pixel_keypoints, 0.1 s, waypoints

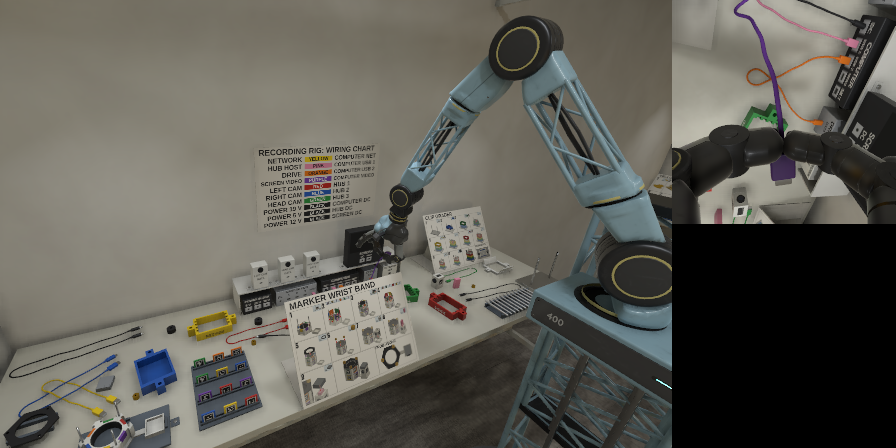R 170 118 1177, -18 76 62, -63 -57 53, 0, tips 0 -13 158, 30 95 176, 0 9 160, -30 95 176. Base. Camera 1636, 5 -92 -39

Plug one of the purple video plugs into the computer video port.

R552519525544555528539552521t500504498i500500500m500494497r500500500 B500500500
